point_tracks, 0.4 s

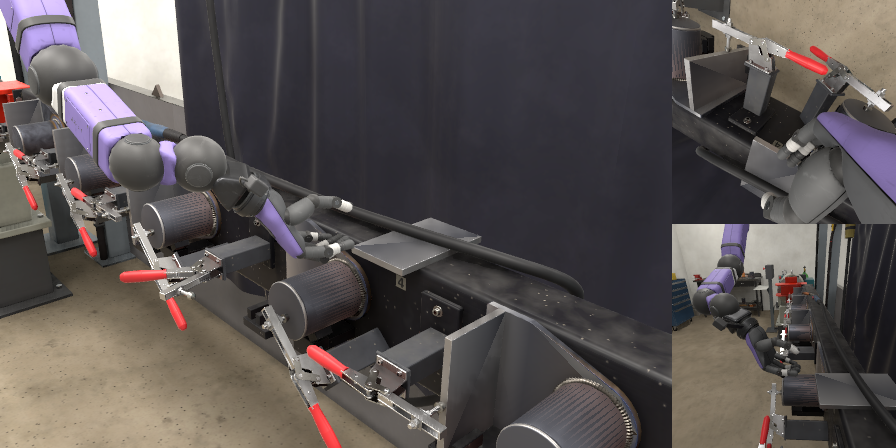R 12 3 975, 93 -14 35, 3 95 31, 42, tips 15 19 122, 21 76 123, 4 76 123, -12 77 120, -27 78 107. Base. Camera 1436, 0 -93 -38
0: (265.6, 236.7, 0.933)
1: (342.2, 205.1, 0.965)
2: (343.3, 244.1, 0.984)
3: (0.015, 0.019, 0.122)
4: (0.021, 0.076, 0.123)
5: (0.004, 0.076, 0.123)
6: (-0.012, 0.077, 0.120)
7: (-0.027, 0.078, 0.107)
base: (0.000, 0.000, 0.000)

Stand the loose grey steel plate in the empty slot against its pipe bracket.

0: (266.5, 262.1, 0.949)
1: (341.9, 230.1, 0.981)
2: (343.0, 268.2, 1.000)
5: (0.004, 0.075, 0.123)
